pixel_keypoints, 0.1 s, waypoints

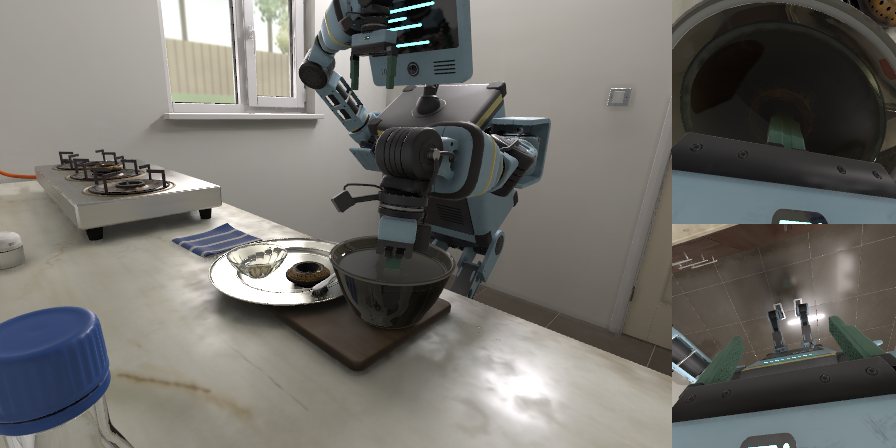R 92 -361 958, -2 96 29, -69 -22 69, 110. L 77 106 543, -11 98 16, 20 -14 97, 0. Camera 299, 2 -96 -29

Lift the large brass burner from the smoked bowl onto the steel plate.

R537215500 L562491502551605505550614497
